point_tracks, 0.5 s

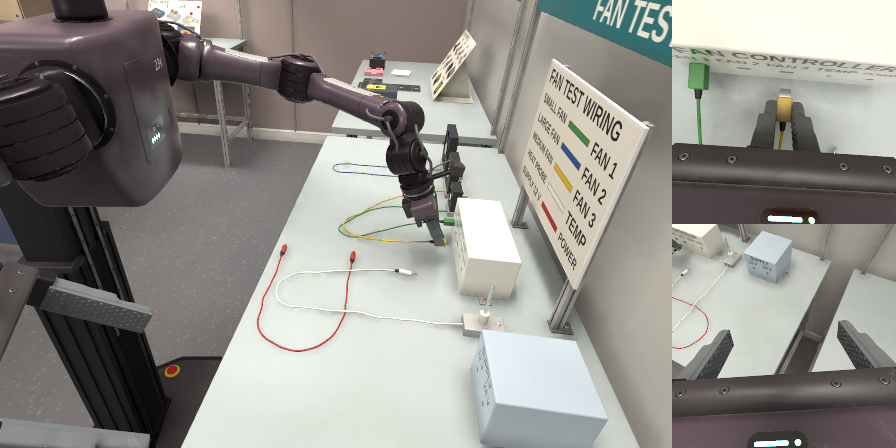R -144 103 288, 76 38 53, 35 45 -82, 110. L 230 30 930, 42 79 44, -15 54 -83, 15. Base. Camera 587, 2 -84 -55
0: (-100.3, 329.4, 0.224)
1: (132.2, 312.5, 0.341)
2: (120.3, 457.3, 0.234)
10: (419.7, 192.2, 0.878)
11: (437.9, 240.9, 0.916)
12: (437.0, 232.0, 0.945)
base: (0.000, 0.000, 0.000)

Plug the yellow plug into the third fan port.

0: (-99.9, 330.4, 0.224)
1: (132.6, 313.3, 0.341)
2: (120.9, 458.5, 0.234)
10: (429.6, 192.7, 0.875)
11: (447.1, 239.6, 0.920)
12: (446.5, 234.5, 0.936)
